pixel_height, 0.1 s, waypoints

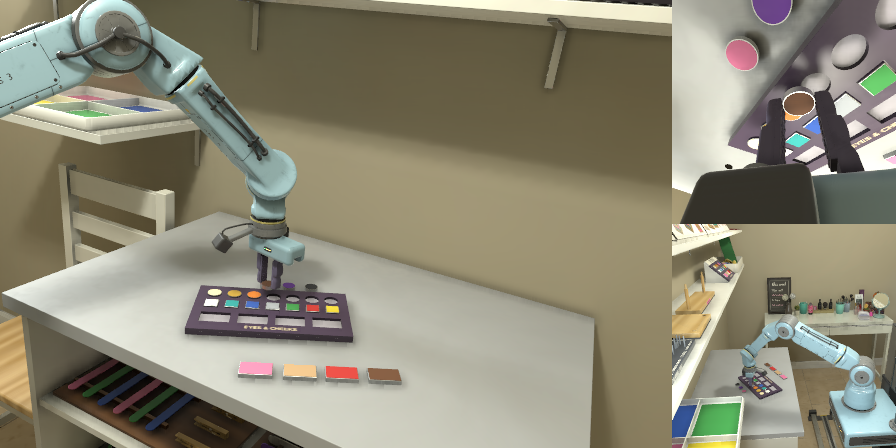R -90 433 882, 0 100 0, 79 0 -62, 24. Camera 478, 4 34 94, 99 -10 0

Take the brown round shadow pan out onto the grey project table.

R246265047500501500476
